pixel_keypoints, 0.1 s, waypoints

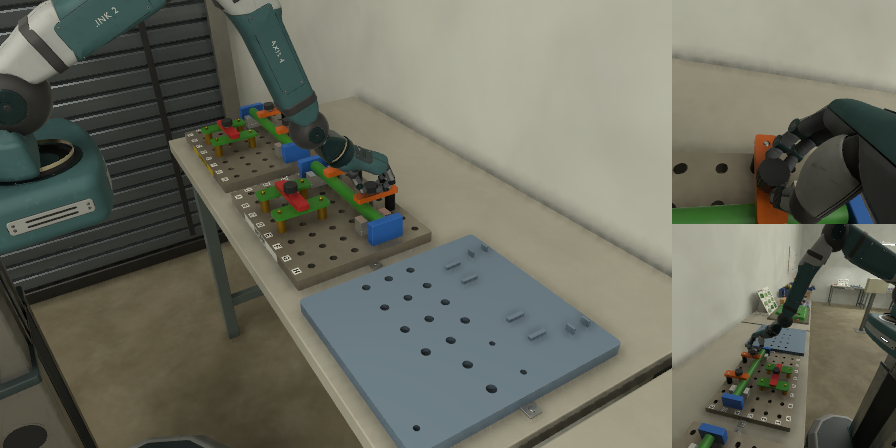R 76 -83 1181, 6 54 84, 100 -4 -5, 18, tips 6 32 122, 27 65 126, 7 65 125. Base. Camera 1529, -6 -84 -54

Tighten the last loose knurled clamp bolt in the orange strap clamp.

R533390499529442500539441500t524533485i493473488m498479490 B500500500
